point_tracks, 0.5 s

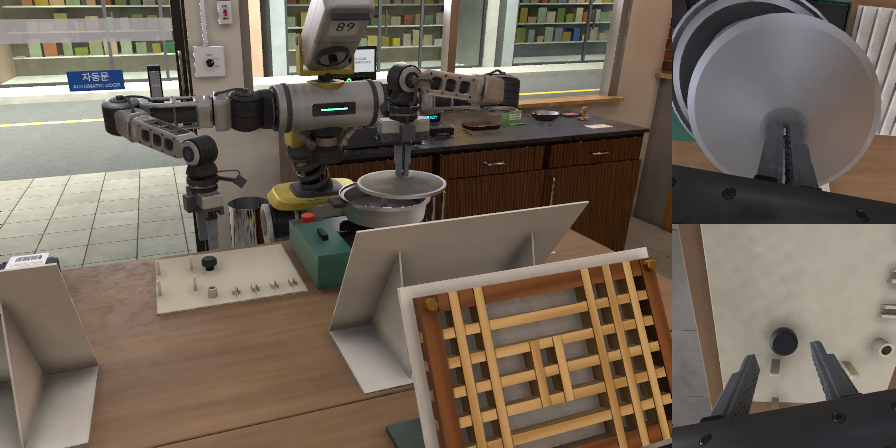R -294 35 1264, 1 93 36, 55 30 -78, 54. L 154 -124 1275, 2 93 36, 99 -8 15, 5. Base. Camera 564, -1 -93 -36
0: (202.6, 188.7, 1.220)
1: (201.8, 233.2, 1.292)
2: (213.4, 243.6, 1.235)
10: (402.4, 117.9, 1.232)
11: (406.1, 169.2, 1.277)
12: (395.8, 169.9, 1.273)
base: (0.000, 0.000, 0.000)

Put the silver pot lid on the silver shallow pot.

10: (385.5, 122.3, 1.247)
11: (388.6, 173.0, 1.292)
12: (380.3, 173.4, 1.289)
